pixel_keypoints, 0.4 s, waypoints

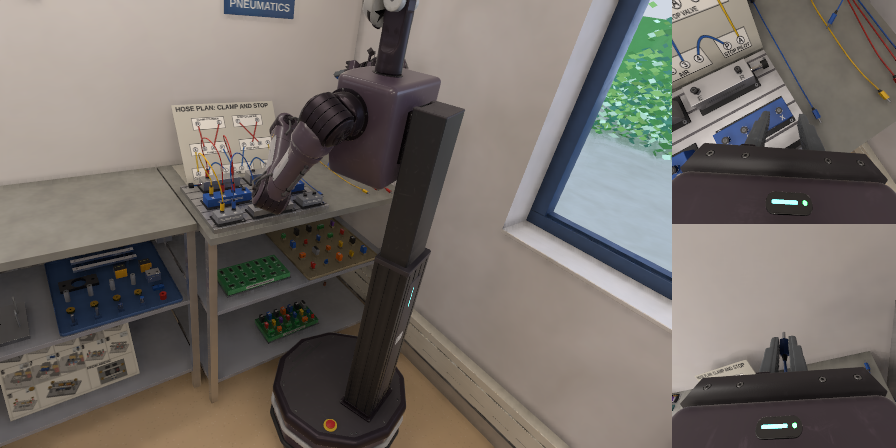R 12 -638 1823, -79 -7 61, 59 20 79, 13. L -132 -222 1590, -12 40 91, 99 11 8, 40. Base. Camera 1612, 14 -85 -51

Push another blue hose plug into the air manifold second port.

R525271500500276502503279497 L466383500472412500456409500 B500500500
